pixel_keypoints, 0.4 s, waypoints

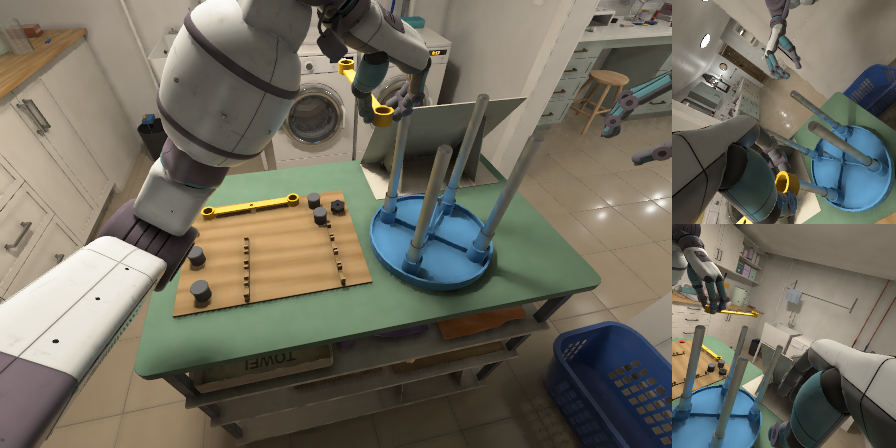R 490 -138 507, -37 53 76, -49 -81 33, 41, tips 21 27 153, 30 88 155, 6 89 154. L 78 -188 505, -4 41 91, -96 23 -15, 25, tips 22 -36 153, 30 -82 154, 6 -80 154. Base. Head 6 46. Camera 619, 0 -70 -72

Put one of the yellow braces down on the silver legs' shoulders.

R874278502807394501778355501t500500500i500500500m500500500 L606185368580309408600311382t504473491i499519494m501508497 B500500500
